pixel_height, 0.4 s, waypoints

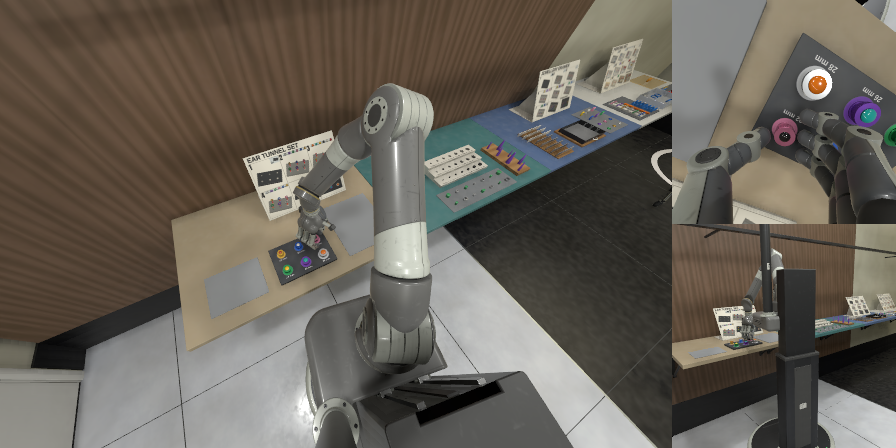R -89 822 513, 0 100 0, -59 0 -81, 36, tips 0 -30 176, 30 29 178, 0 29 178, -30 29 178. Base. Camera 871, 0 82 57, 100 0 0

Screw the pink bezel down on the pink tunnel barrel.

R314235045500474500501t500500500i500500500m500500500r500500500
